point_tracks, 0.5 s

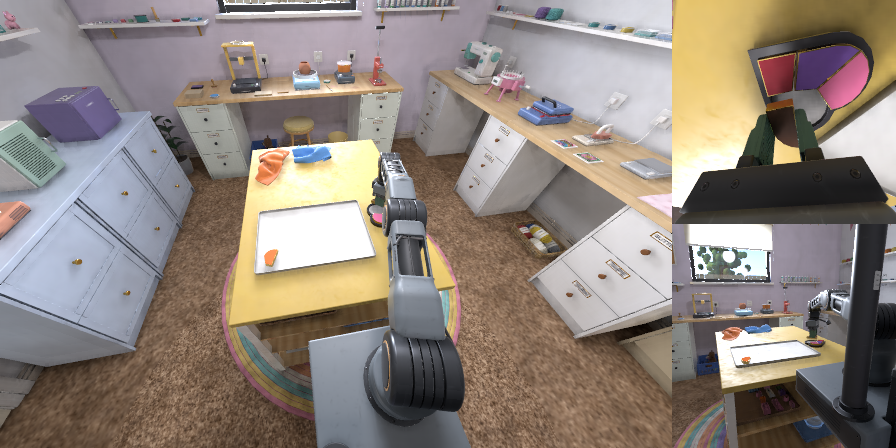R 195 -101 963, 0 67 74, -56 62 -55, 28. Base. Camera 701, 0 -67 -74
0: (384.9, 176.6, 0.873)
1: (382.9, 196.5, 0.976)
2: (377.8, 202.8, 0.949)
base: (0.000, 0.000, 0.000)

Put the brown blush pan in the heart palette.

0: (384.8, 177.6, 0.875)
1: (382.6, 197.5, 0.977)
2: (377.9, 203.3, 0.952)
